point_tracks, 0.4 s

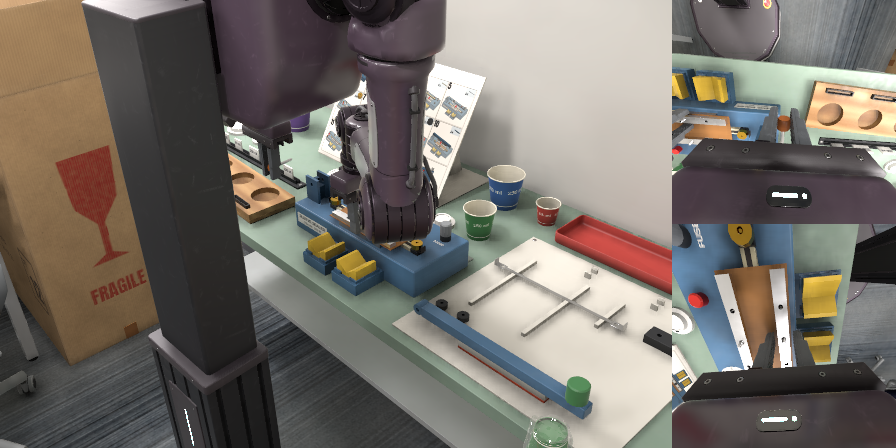R 51 -1 1335, 6 85 52, -77 37 -52, 26. L -132 -108 1405, 6 85 52, -64 -37 68, 17. Base. Camera 779, -6 -85 -52
0: (358.8, 167.3, 1.272)
1: (370.0, 218.2, 1.347)
2: (352.5, 226.9, 1.323)
10: (263.8, 115.2, 1.343)
11: (265.2, 167.3, 1.418)
12: (275.5, 172.9, 1.393)
base: (0.000, 0.000, 0.000)

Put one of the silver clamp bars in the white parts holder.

0: (359.2, 167.1, 1.272)
1: (365.5, 220.4, 1.340)
2: (357.8, 224.2, 1.330)
10: (263.8, 115.2, 1.343)
11: (267.5, 168.5, 1.412)
12: (273.1, 171.6, 1.399)
